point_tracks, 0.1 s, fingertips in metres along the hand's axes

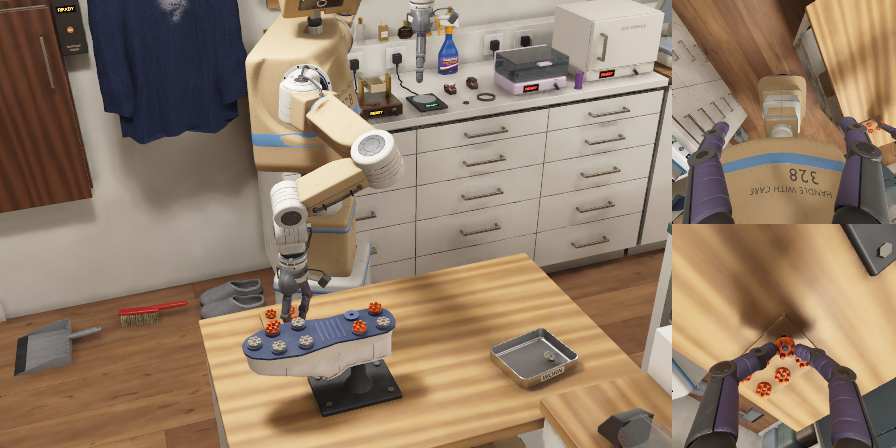R -85 213 1698, 5 87 49, -48 45 -75, 18, tips 0 -16 145, 0 18 146. L 211 -390 1895, 4 87 50, -14 50 -85, 126, tips 0 75 146, 0 -74 147. Base. Camera 1880, -4 -87 -50
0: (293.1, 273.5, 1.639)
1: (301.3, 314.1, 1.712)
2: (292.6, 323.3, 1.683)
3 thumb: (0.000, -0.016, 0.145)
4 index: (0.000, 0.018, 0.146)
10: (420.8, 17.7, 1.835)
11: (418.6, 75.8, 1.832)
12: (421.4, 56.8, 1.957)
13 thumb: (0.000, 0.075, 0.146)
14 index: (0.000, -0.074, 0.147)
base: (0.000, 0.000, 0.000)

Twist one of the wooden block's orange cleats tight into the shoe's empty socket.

0: (293.7, 265.3, 1.624)
1: (300.3, 308.4, 1.692)
2: (295.0, 313.9, 1.674)
3 thumb: (0.000, 0.002, 0.137)
4 index: (0.000, -0.010, 0.132)
